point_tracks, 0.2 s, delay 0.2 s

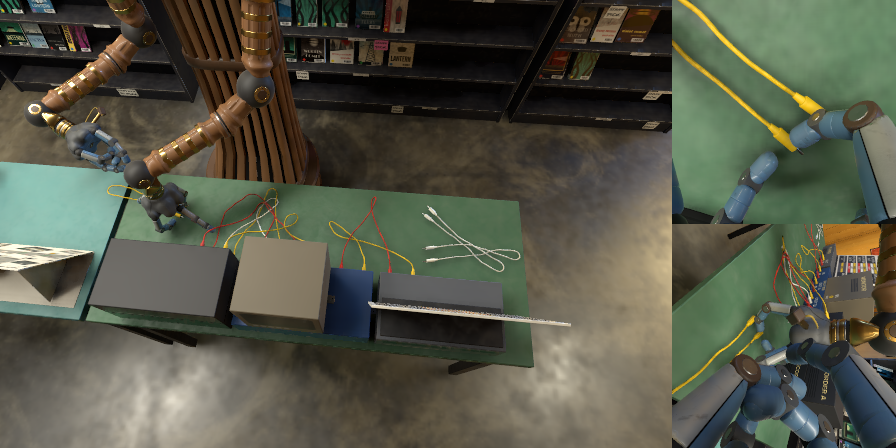R -695 -199 1317, 83 52 18, -19 58 -79, 0, tips 0 17 153, 17 0 179, 0 -24 111, -17 0 179. L -553 -24 1408, 3 41 91, 39 -84 37, 25, tips 0 22 162, 146 0 157, 0 -23 163, -144 0 159. Base. Camera 2061, -3 -41 -91
0: (87.7, 141.8, 1.296)
1: (124.2, 160.8, 1.325)
2: (120.5, 163.6, 1.309)
3: (0.000, 0.017, 0.153)
4: (0.017, 0.000, 0.179)
5: (0.000, -0.024, 0.111)
6: (-0.017, 0.000, 0.179)
10: (162.3, 200.1, 1.299)
11: (180.1, 210.7, 1.416)
12: (173.2, 221.5, 1.400)
13: (0.000, 0.022, 0.162)
14: (0.146, 0.000, 0.157)
15: (0.000, -0.023, 0.163)
16: (-0.144, 0.000, 0.159)
base: (0.000, 0.000, 0.000)

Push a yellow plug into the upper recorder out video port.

0: (87.6, 141.9, 1.296)
1: (124.2, 161.0, 1.325)
2: (120.4, 163.8, 1.309)
3: (0.000, 0.019, 0.153)
4: (0.018, 0.000, 0.179)
5: (0.000, -0.026, 0.113)
6: (-0.016, 0.000, 0.179)
10: (162.7, 201.8, 1.304)
11: (180.4, 212.1, 1.422)
12: (173.2, 223.4, 1.404)
13: (0.000, 0.024, 0.164)
14: (0.147, 0.000, 0.157)
16: (-0.147, 0.000, 0.157)
